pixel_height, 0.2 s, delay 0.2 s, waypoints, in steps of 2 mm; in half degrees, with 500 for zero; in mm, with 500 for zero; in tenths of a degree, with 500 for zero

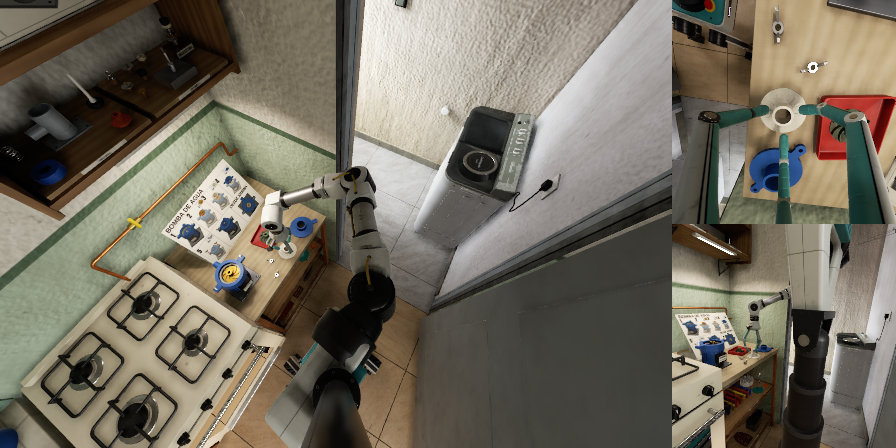R -244 1143 460, 0 100 0, -64 0 77, 52, tips 0 -32 200, 28 16 200, -28 16 200. Base. Camera 1990, 0 89 46, 100 0 0

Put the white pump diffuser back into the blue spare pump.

R285247418500500500501t500501500i500500500m500500500 B500500500
